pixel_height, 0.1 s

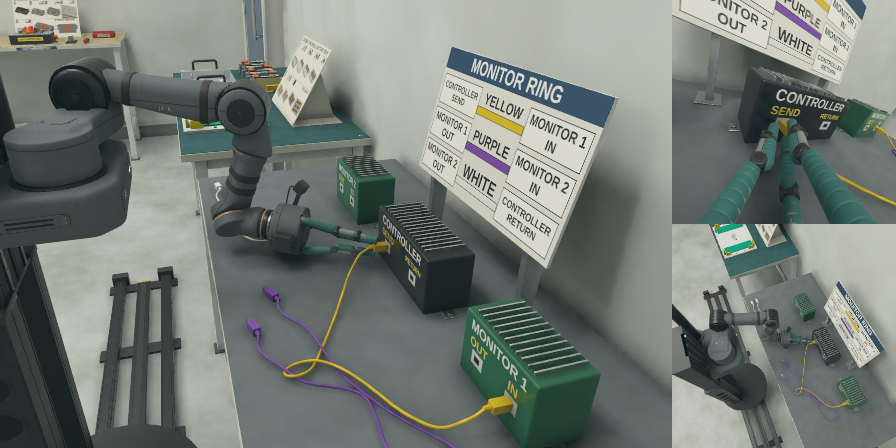R 70 513 924, 97 9 -23, -3 -89 -46, 17. Base. Camera 560, 0 45 89, 100 0 0

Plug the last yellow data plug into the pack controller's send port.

R375242048500498500483 B500500500
